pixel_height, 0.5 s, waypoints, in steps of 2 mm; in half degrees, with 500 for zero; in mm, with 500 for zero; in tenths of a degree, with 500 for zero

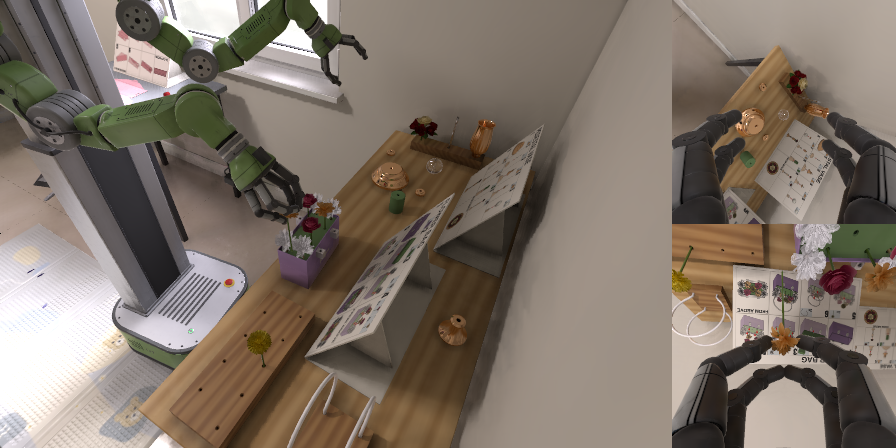R -81 489 537, 65 71 -28, 39 0 92, 23, tips 19 -19 145, 18 20 145, -18 6 141, -18 -6 141. L 49 440 1164, 64 74 18, 71 -67 21, 95, tips 18 56 147, 18 -55 147, -18 -55 147, -18 55 147. Base. Camera 1535, 1 70 71, 100 -2 0

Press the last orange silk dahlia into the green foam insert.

R287185530501503500483t500516495i500479492m500493497r500507497 L348066548500500500501t500500500i500499500m500500500r500500500 B500500500
